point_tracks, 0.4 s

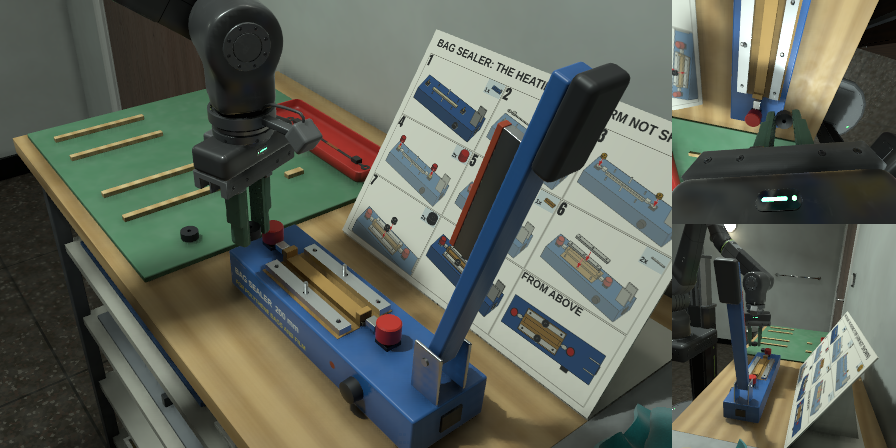R -97 4 811, 0 83 56, -57 45 -68, 23. Base. Camera 571, 1 -83 -55
0: (242.5, 131.5, 0.745)
1: (261.9, 218.3, 0.826)
2: (237.0, 235.7, 0.797)
base: (0.000, 0.000, 0.000)

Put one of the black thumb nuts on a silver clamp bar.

0: (271.5, 143.6, 0.723)
1: (279.8, 235.5, 0.798)
2: (273.1, 245.6, 0.782)
